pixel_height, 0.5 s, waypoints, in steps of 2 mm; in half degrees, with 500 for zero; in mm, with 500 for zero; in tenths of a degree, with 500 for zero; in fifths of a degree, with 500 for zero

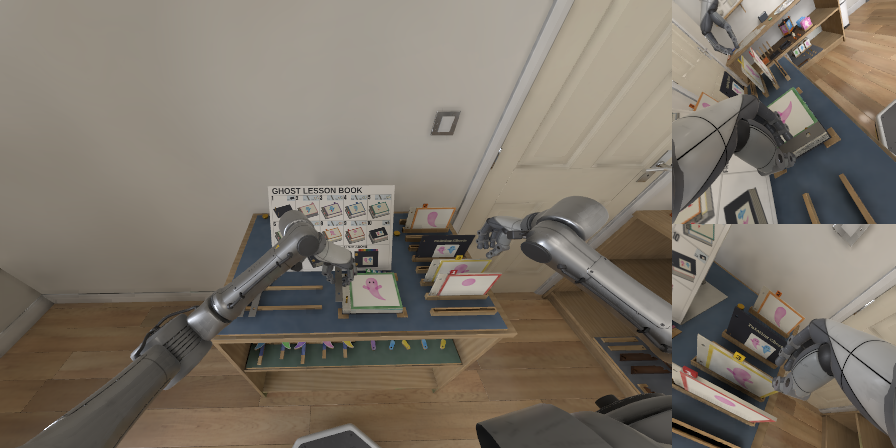R 438 489 438, 0 100 0, -2 0 100, 18, tips 16 34 134, 25 67 135, 6 68 135, -11 68 132. L 7 583 396, 0 100 0, -100 0 -2, 17, tips 16 -34 134, 25 -67 135, 7 -68 135, -11 -46 60. Base. Head -12 41. Camera 1465, 0 66 75, 100 0 0

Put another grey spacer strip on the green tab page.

R486248489499500500501t499500500i500501500m500500500r500500500 L345281436500499499485t498492498i499504499m500503499r500500500 B500500500
